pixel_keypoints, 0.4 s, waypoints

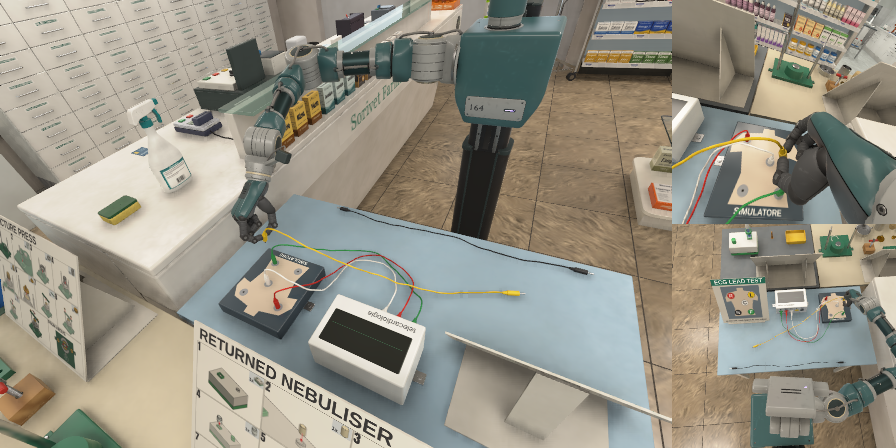R -168 34 763, 33 84 43, -70 52 -48, 0, tips 18 37 106, 18 59 107, 7 45 63, -10 43 56, -22 42 51. Base. Camera 669, -12 -75 -66

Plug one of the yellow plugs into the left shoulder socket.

R376473509409535479400544474t501514492i503487492m500500500r500500500l500500500 B500500500
